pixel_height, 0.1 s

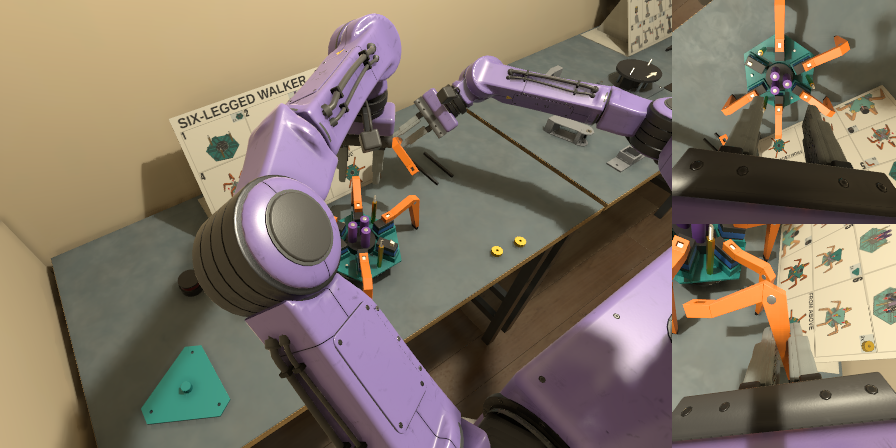R 128 592 737, -79 58 -20, -57 -58 58, 15. L 31 478 514, -1 100 -2, -99 0 11, 44. Base. Camera 745, -1 77 64, 100 2 0

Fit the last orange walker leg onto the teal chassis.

R383141190459516529493 L381145284502469500500 B500500500
